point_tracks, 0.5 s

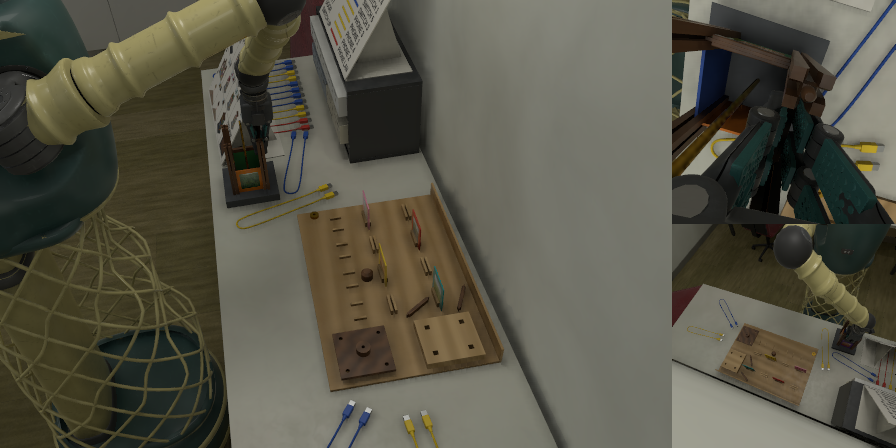R -208 -218 1818, 0 73 69, 98 -13 14, 8. Base. Camera 2068, -5 -72 -70
0: (255.3, 105.8, 1.735)
1: (253.8, 143.7, 1.816)
2: (264.1, 142.5, 1.820)
base: (0.000, 0.000, 0.000)

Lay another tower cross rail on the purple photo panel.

0: (256.9, 116.4, 1.757)
1: (256.5, 153.2, 1.838)
2: (263.8, 152.4, 1.841)
